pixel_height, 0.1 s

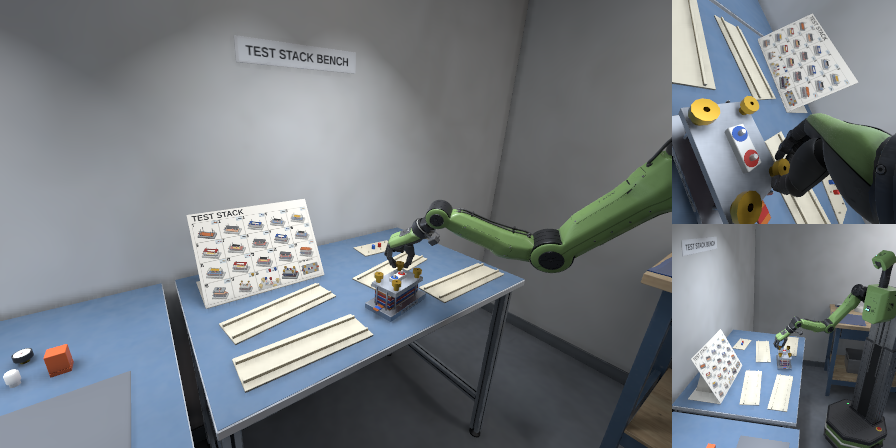R 212 447 906, 10 96 25, -93 0 37, 21, tips 15 27 125, 24 63 126, 6 64 126, -10 40 66. Base. Camera 559, 0 32 95, 100 -1 0

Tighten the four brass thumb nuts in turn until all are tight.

R399263112499501500483t503528489i498490496m499489494r500500497 B500500500
